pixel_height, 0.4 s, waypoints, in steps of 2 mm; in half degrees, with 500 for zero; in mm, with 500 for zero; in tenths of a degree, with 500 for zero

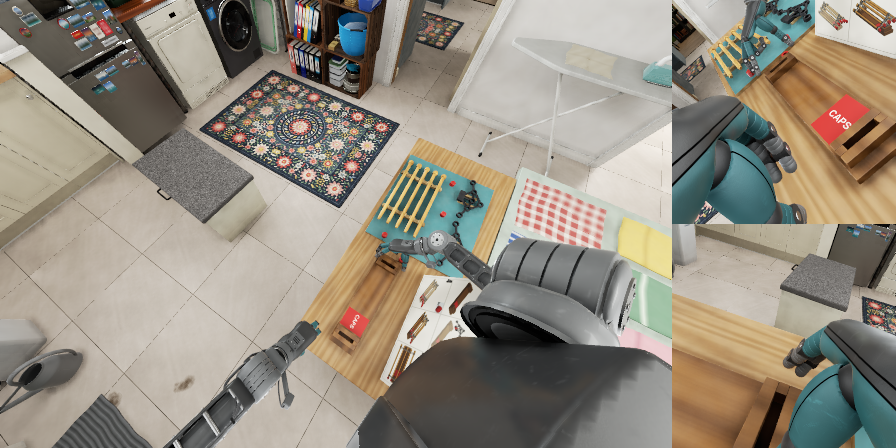R 219 876 241, -19 93 -30, -84 0 54, 96, tips 15 -10 124, 23 106 124, 6 106 125, -10 40 66. L -87 781 -30, 0 100 0, -68 0 -74, 28, tips 15 -25 125, 24 -68 125, 6 -68 125, -10 -40 66. Base. Camera 1799, 0 91 42, 100 0 0

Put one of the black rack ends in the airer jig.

R420247494517460498500t500499500i500500500m500500500r500500501 L307337509500500500501t500500500i500500500m500501500r500500500 B500500500
